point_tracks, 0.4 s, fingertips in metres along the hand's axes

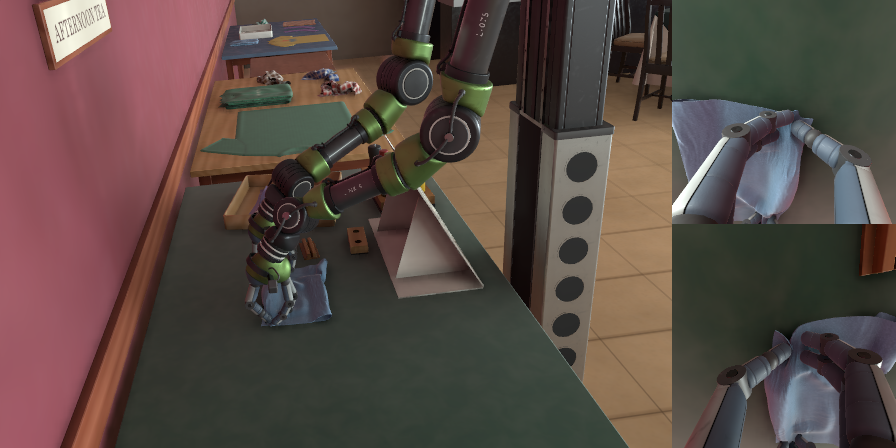R -147 113 1497, 9 90 43, 99 -13 7, 10, tips 0 -1 144, 12 27 146, -12 25 146. L -127 194 1322, 9 90 42, -99 13 -7, 5, tips 0 17 143, 12 2 144, -12 -12 145. Base. Camera 743, -7 -90 -42
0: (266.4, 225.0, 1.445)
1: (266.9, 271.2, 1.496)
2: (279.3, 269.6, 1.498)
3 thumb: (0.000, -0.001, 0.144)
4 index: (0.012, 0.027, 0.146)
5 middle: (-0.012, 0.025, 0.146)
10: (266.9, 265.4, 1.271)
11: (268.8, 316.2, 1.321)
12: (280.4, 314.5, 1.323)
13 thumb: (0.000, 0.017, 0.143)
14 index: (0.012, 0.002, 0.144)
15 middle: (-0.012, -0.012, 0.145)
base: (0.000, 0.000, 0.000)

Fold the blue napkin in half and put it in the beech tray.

0: (266.6, 226.0, 1.447)
1: (269.2, 271.8, 1.498)
2: (277.6, 270.7, 1.499)
3 thumb: (0.000, 0.003, 0.142)
4 index: (0.012, 0.020, 0.146)
5 middle: (-0.012, 0.019, 0.145)
10: (267.0, 266.3, 1.272)
11: (270.0, 316.8, 1.322)
12: (279.5, 315.4, 1.323)
13 thumb: (0.000, 0.014, 0.143)
14 index: (0.012, 0.005, 0.143)
15 middle: (-0.012, -0.009, 0.144)
